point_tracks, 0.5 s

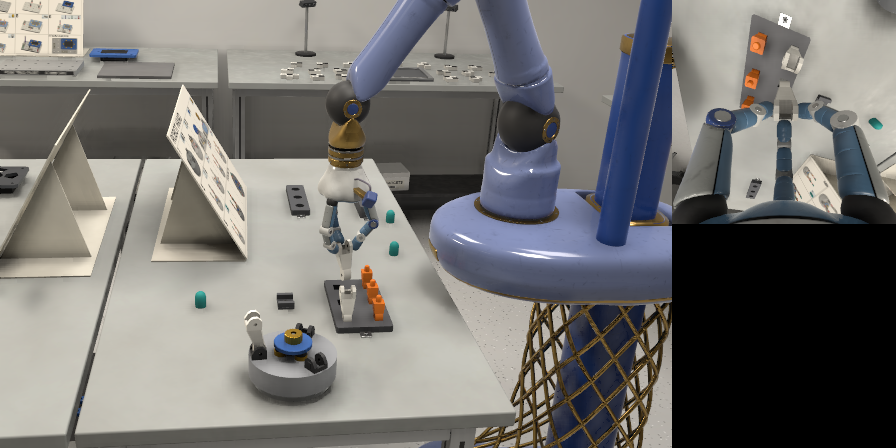R 12 32 1393, -3 91 40, -100 -5 4, 19, tips 0 -21 146, 17 13 146, -9 6 142. Base. Camera 1526, 4 -92 -39
0: (344.0, 177.6, 1.345)
1: (352.7, 241.8, 1.392)
2: (330.4, 240.7, 1.394)
3: (0.000, -0.021, 0.146)
4: (0.017, 0.013, 0.146)
5: (-0.009, 0.006, 0.142)
base: (0.000, 0.000, 0.000)

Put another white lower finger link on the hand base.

0: (337.3, 166.6, 1.270)
1: (343.8, 231.0, 1.330)
2: (333.1, 235.6, 1.315)
3: (0.000, -0.013, 0.143)
4: (0.011, 0.001, 0.142)
